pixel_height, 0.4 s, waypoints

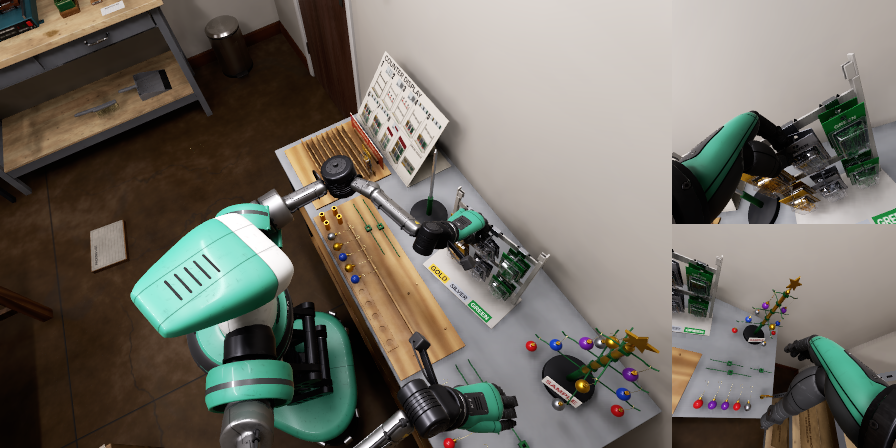R 140 868 101, 0 100 0, 99 0 12, 96, tips 15 -12 123, 21 106 124, 4 106 125, -13 107 122, -28 104 102. L 248 1022 527, 34 94 10, -73 32 -61, 0, tips 15 -40 124, 24 -52 125, 7 -52 124, -10 -43 56, -22 -42 51. Base. Camera 1301, -11 86 50, 99 13 0

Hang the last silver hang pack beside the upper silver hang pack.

R471402433 L478236277496505504500t502488496i497507497m499506497r500500500l501501501
